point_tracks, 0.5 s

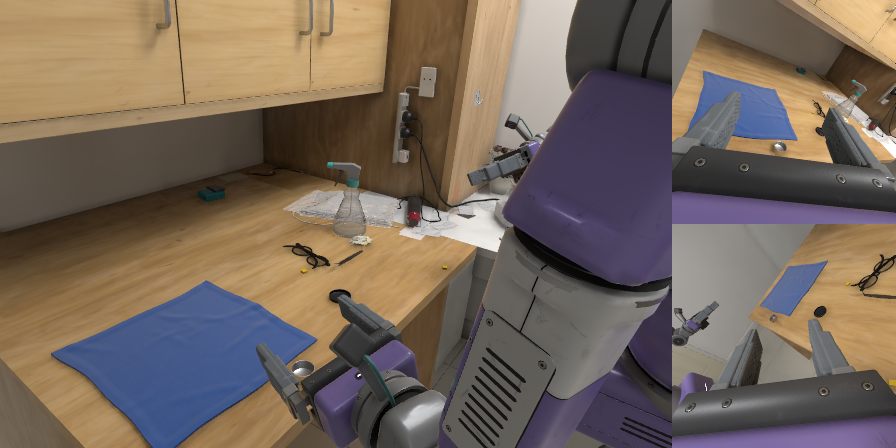R 312 -103 932, -90 37 -24, -23 7 97, 54. L -28 119 476, -54 -29 79, 81 -42 41, 94. Camera 1279, 4 -92 -40
0: (526.2, 155.6, 0.961)
1: (491.4, 171.2, 0.896)
2: (472.3, 177.5, 0.968)
10: (377.1, 399.4, 0.381)
11: (350.7, 306.5, 0.499)
12: (262.8, 361.0, 0.453)

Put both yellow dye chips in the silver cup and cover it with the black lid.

0: (519.1, 166.7, 0.968)
1: (475.1, 193.6, 0.943)
2: (469.0, 197.0, 1.008)
10: (361.4, 437.1, 0.345)
11: (336.8, 327.2, 0.463)
12: (239.7, 388.9, 0.416)
